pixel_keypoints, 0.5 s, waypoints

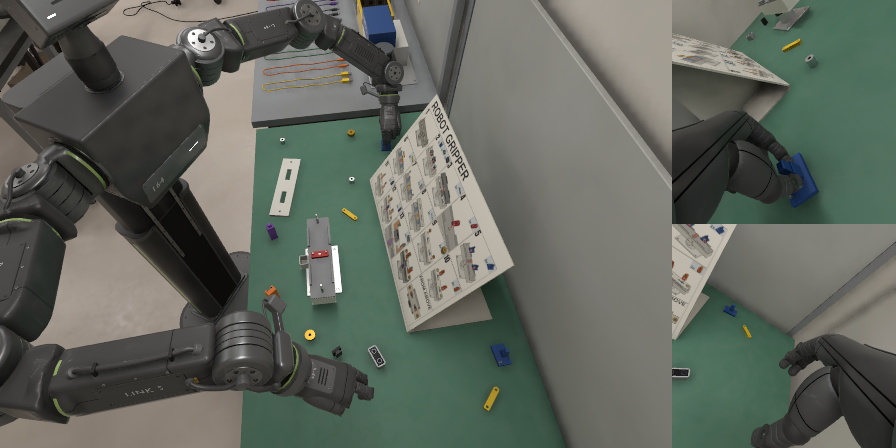R 1 245 584, 6 56 83, 98 12 -15, 66, tips 13 0 104, 20 78 106, 5 79 105, -8 34 55, -18 33 50. L 158 -270 1238, 6 56 83, -1 -83 56, 3, tips 13 -28 104, 14 -50 106, 5 -37 58, -8 -33 52, -18 -33 47. Base. Camera 912, -7 -56 -83

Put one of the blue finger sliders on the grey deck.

R494709500t500500500i500500500m500500500r500501500l500500500 L549321480547364479548369484t501491497i501509497m500500497r500500498l501499498 B500500500
